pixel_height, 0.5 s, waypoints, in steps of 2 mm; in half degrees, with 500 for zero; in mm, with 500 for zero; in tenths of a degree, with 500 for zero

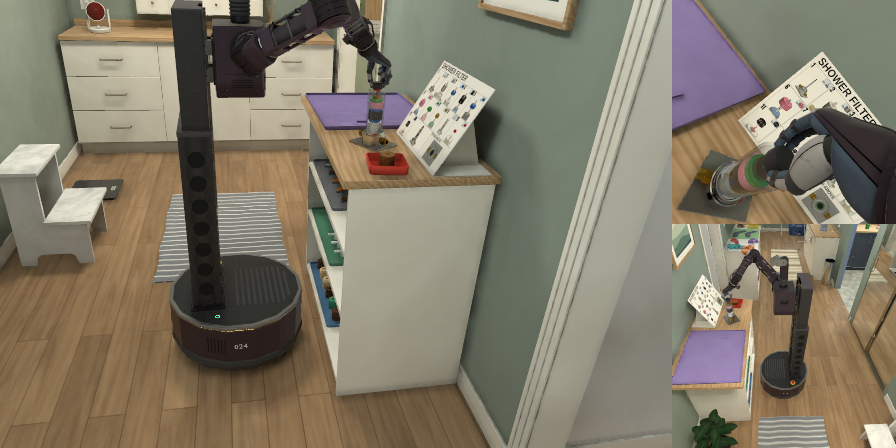R 154 395 1763, -1 100 0, 90 1 44, 26, tips 11 21 104, 21 58 105, 6 61 105, -9 35 48, -18 34 43. Base. Camera 1463, 2 46 89, 100 -5 0

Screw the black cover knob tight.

R377083534499638500483t503527490i498486497m499483495r500502499l500500500 B500500500
